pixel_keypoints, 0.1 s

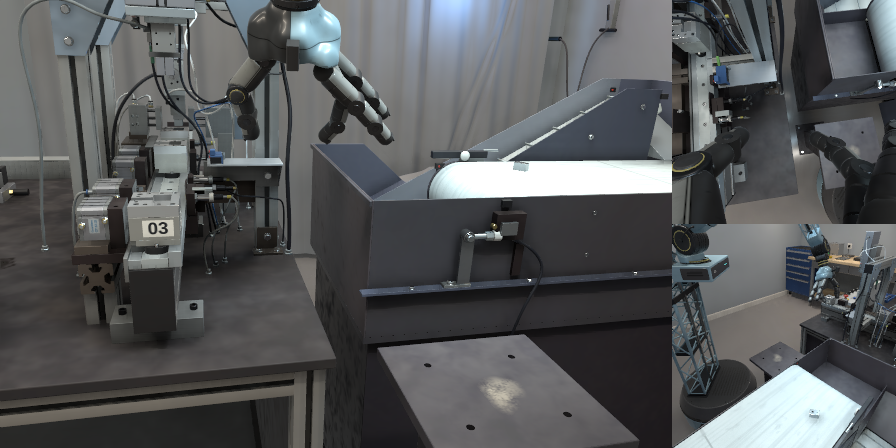R -59 -134 750, -6 72 69, 100 3 6, 81, tips 0 -59 176, 30 125 157, 0 45 178, -30 124 157. Camera 484, 4 -95 -32

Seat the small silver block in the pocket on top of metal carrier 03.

R489234555459348555517352545t500509500i500500500m500495500r500500500
